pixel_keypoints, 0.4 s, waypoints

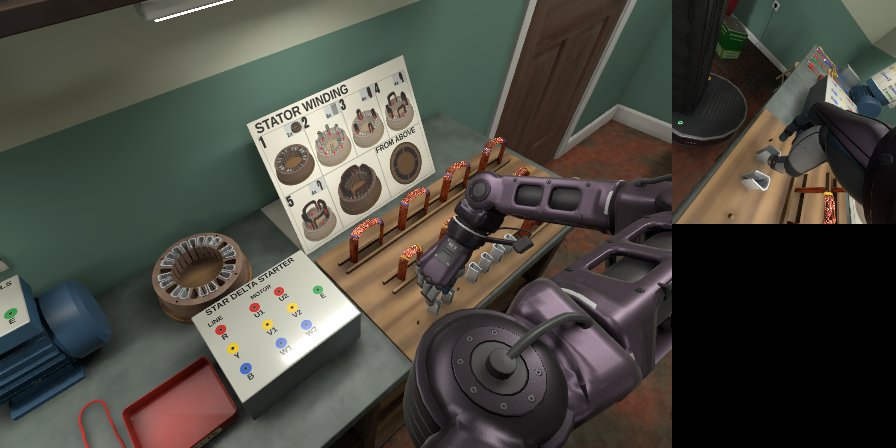R 182 127 686, 4 67 74, -78 49 -40, 13, tips 13 21 104, 13 58 105, 5 36 62, -9 34 55, -18 34 49. Base. Camera 674, -4 -67 -74

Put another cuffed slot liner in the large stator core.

R609546516605598515591615512t500500500i500500500m500500500r500500500l500500499 B500500500
